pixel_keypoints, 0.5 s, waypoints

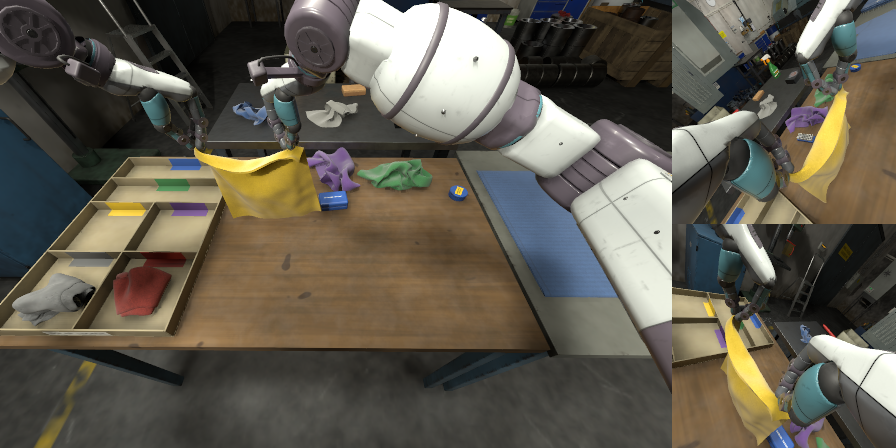R -98 -172 534, 0 63 77, -58 -63 52, 0, tips 21 58 149, 30 66 152, 6 66 151. L -307 -173 536, 0 63 77, -55 65 -53, 0, tips 20 -57 150, 32 -68 154, 6 -62 151. Base. Head 0 50. Camera 1406, 0 -64 -77

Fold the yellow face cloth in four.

R471307425478404436473396438t503515493i499488495m500499499 L339304418365401431373394433t504483492i497516493m500502499 B500500500 E499500
